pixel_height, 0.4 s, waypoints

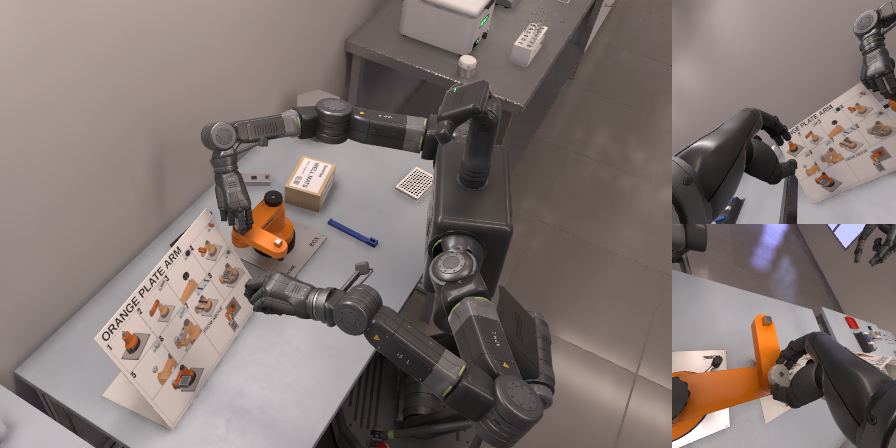R -156 1212 1137, 0 100 0, 38 0 -92, 30, tips 14 23 125, 24 67 126, 6 68 126, -10 40 66, -21 38 59. L -70 1051 776, -49 85 21, 78 53 -33, 30, tips 15 -24 124, 24 -69 126, 6 -69 125, -10 -40 66, -22 -40 59. Base. Camera 1423, 5 73 69, 100 -7 0

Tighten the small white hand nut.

R240221210500558500483t502522494i498488497m500490497r500500498l500501497 L263301372500500500500t500500501i501500500m500500500r500500500l500500500 B500500500
